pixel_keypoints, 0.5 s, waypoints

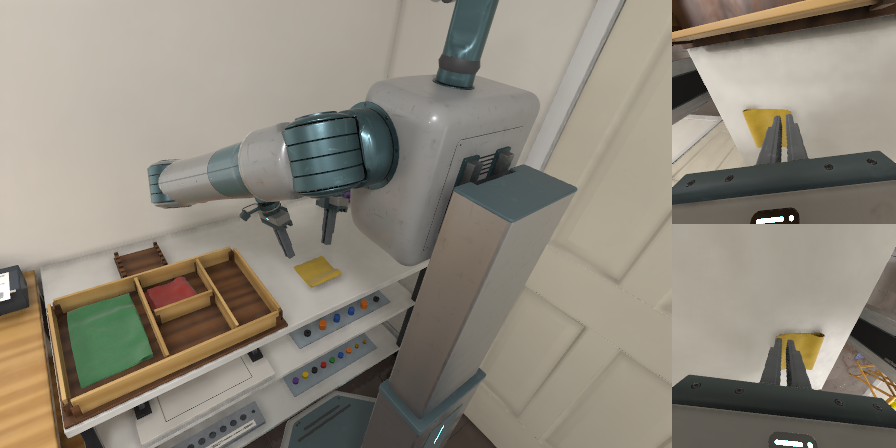R -35 60 1329, -14 97 19, 60 23 -76, 9. L -158 98 1244, 27 84 48, -61 -23 76, 9. Base. Camera 855, 12 -82 -56

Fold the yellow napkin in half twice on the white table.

R495475495488522496492524503 L442498495452540495454544502
